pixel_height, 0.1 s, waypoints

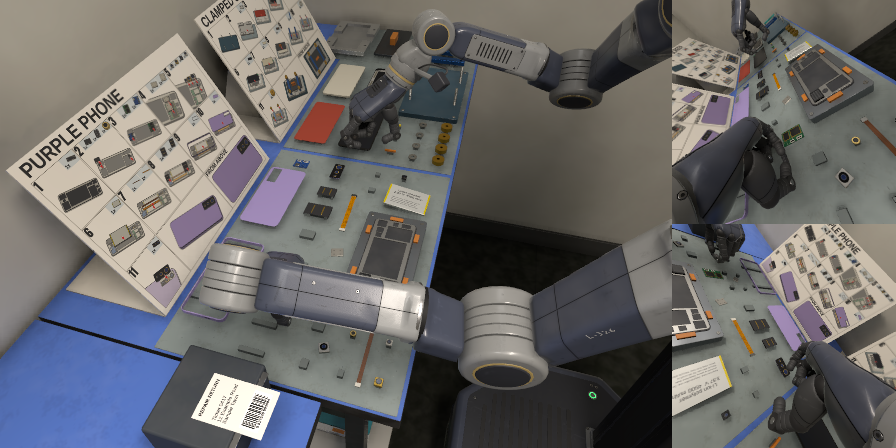R 55 568 784, 0 100 0, -96 0 -27, 26, tips 16 18 106, 17 75 107, 6 44 75, -10 40 66, -21 39 60. L -85 618 438, 0 100 -1, -18 -1 -98, 4, tips 17 -33 106, 18 -59 108, 6 -45 64, -10 -41 58, -22 -41 52. Base. Camera 636, -2 71 71, 100 3 0

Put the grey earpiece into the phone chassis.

R370146068500501500499t500500500i500500500m500500500r499500500l500500500 L299297028500490500496t500497498i500503499m500500500r500500500l501501500 B500500500
